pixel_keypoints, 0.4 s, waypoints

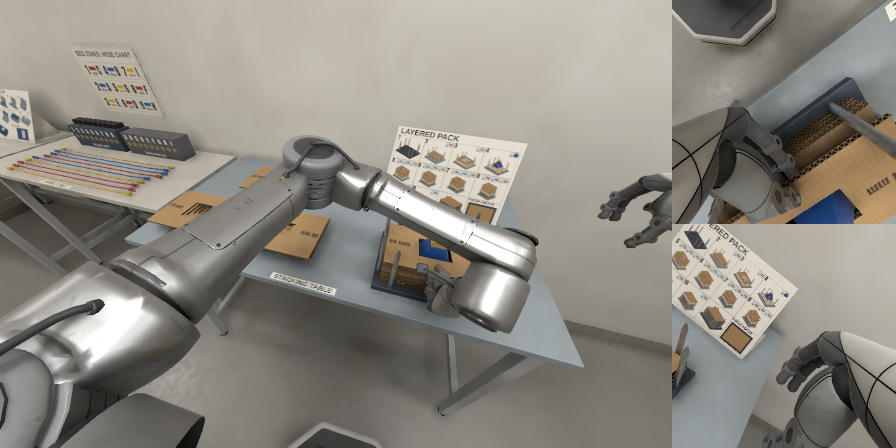R 548 5 430, 1 69 72, 33 -69 65, 56, tips 13 15 134, 26 87 135, 7 87 135, -11 43 71. L 245 126 547, 27 -36 89, 10 -91 -40, 5, tips 16 -34 135, 26 -56 135, 7 -56 135, -12 -46 60. Base. Head 14 41. Camera 554, 0 -75 -66

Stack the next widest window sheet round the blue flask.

R851423500794526495772482504t500500500i500500500m500499500r500500500 L609612484600567505596588499t499506500i501491500m500490500r500501503 B500500500 E499500
